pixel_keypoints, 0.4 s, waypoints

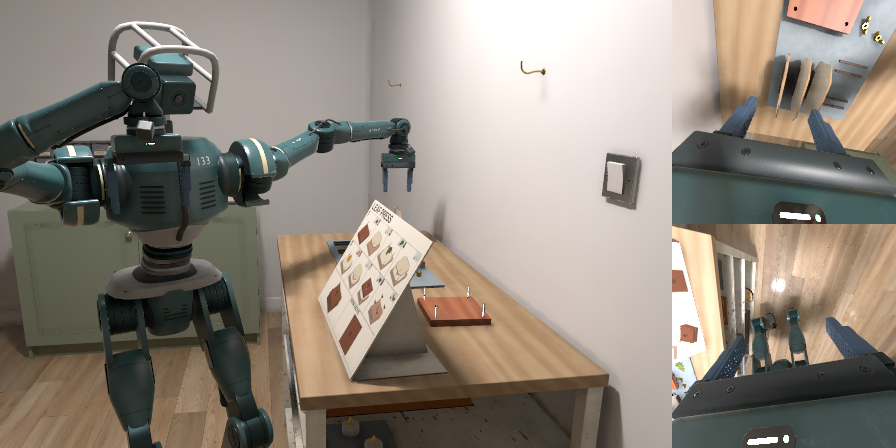R -330 -38 945, 0 97 23, -85 12 -51, 110. L 212 -123 1832, 0 97 23, -99 3 -13, 72. Base. Camera 516, 0 -97 -23

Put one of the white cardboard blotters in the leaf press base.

R311366500 L561425510553476512567476509
